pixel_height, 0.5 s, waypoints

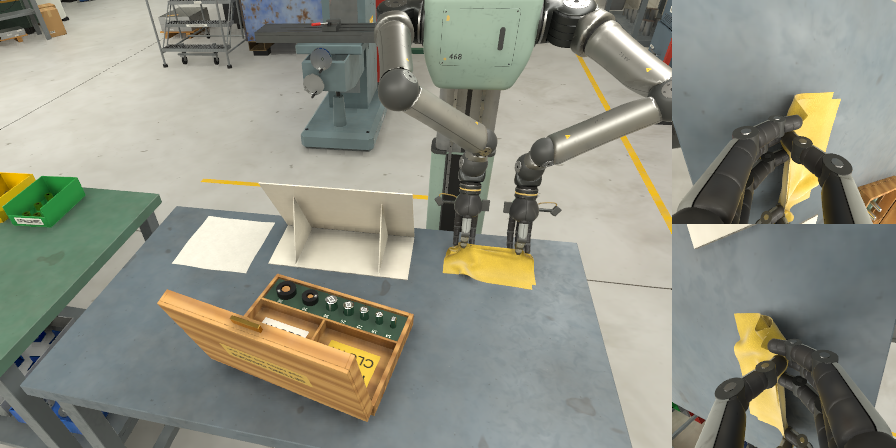R 319 877 1029, -10 92 -37, 23 38 89, 0, tips 0 -6 143, 23 -8 142, 0 9 149, -23 -2 144. L 466 878 991, -9 92 -38, -23 -39 -89, 0, tips 0 7 144, 23 10 141, 0 -9 148, -23 2 144. Base. Camera 919, -4 61 79, 100 7 0

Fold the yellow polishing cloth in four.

R462239029490500503500t500516491m500483493r500495497 L517244029490500503500t500482489i500500500m500516493r500505497 B500500500
